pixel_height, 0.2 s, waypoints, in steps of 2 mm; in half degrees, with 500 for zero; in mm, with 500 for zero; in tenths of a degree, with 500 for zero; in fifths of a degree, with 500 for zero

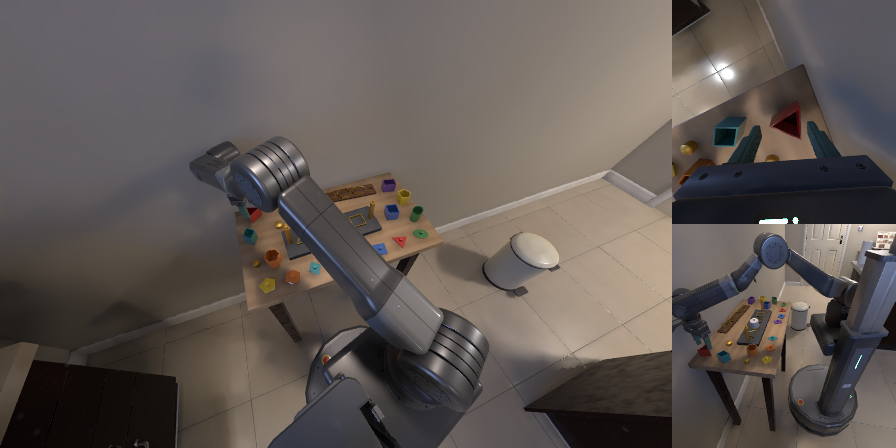R -324 630 558, 0 100 -1, -1 1 100, 65. Base. Head 54 52. Camera 1519, 0 79 61, 100 0 0

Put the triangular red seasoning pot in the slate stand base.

R249209438500500500500 B500500500
